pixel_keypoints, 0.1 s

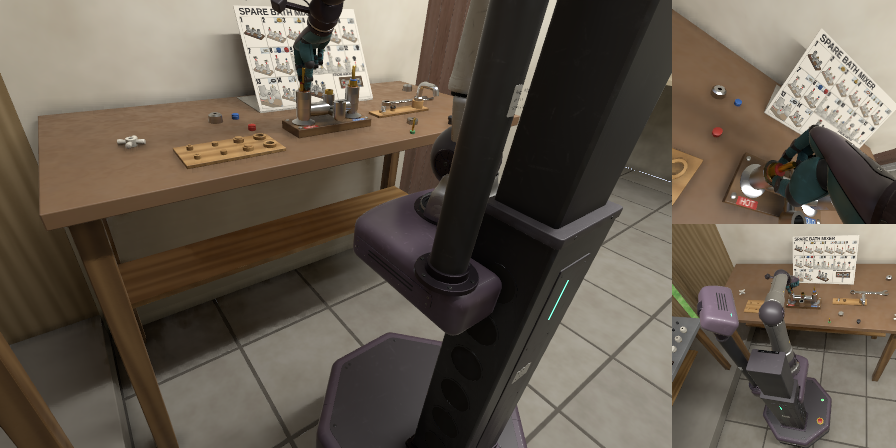R -76 -345 899, -4 84 53, -42 -50 76, 6, tips 14 32 124, 16 60 126, 7 45 70, -10 41 62, -22 41 56. Base. Camera 1151, 5 -84 -53

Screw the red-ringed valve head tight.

R468206500469289503466287497t502499500i499502500m500500500r500500500l500500500 B500500500
